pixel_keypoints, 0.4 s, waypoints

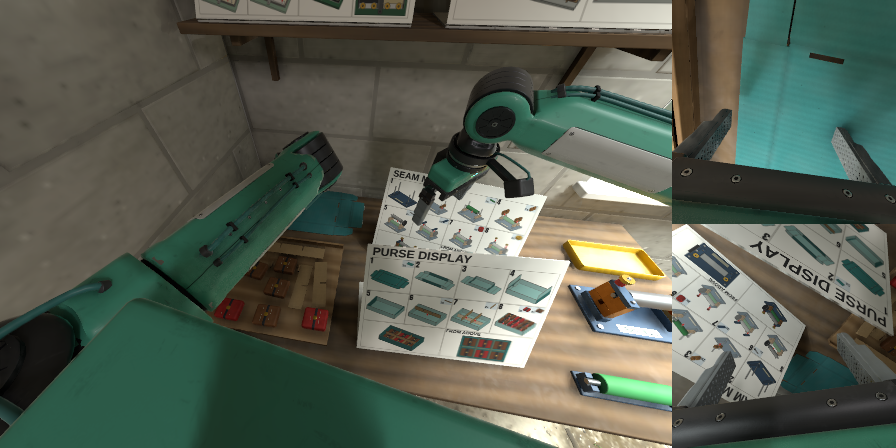R 215 -38 466, 2 55 83, -84 46 -28, 110. L -173 -42 888, -3 81 58, 16 -57 80, 108. Base. Head 17 49. Camera 1528, 0 -66 -75

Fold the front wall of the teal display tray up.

R628403503623451502579492503 L455438517462470514450493496 B500500500 E501500
